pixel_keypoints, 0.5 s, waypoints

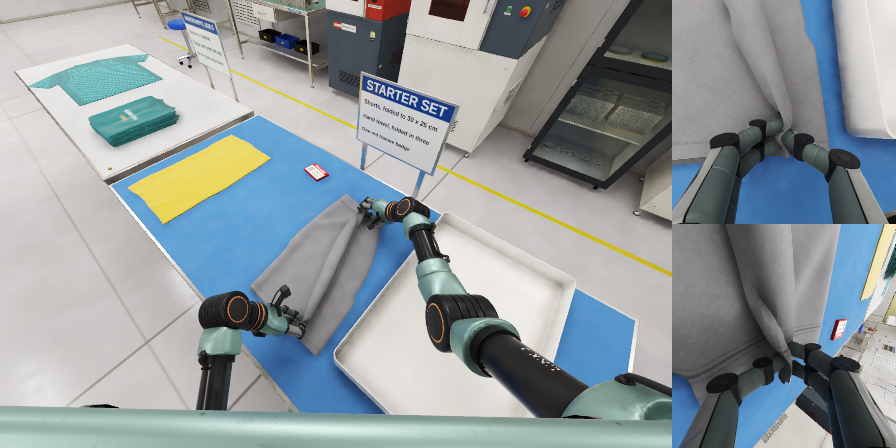R 105 -44 897, -44 -5 90, -56 -76 -32, 0, tips 0 -7 142, 12 11 146, -12 10 146. L -94 262 661, 50 41 76, 68 37 -64, 0, tips 0 6 142, 12 -7 145, -12 -9 145. Base. Head 1 51. Camera 714, 0 -62 -78

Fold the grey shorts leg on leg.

R549481501t500513494i500486494m500485493 L432641504467652503462645503t500488494i500511495m500513495 B500500500
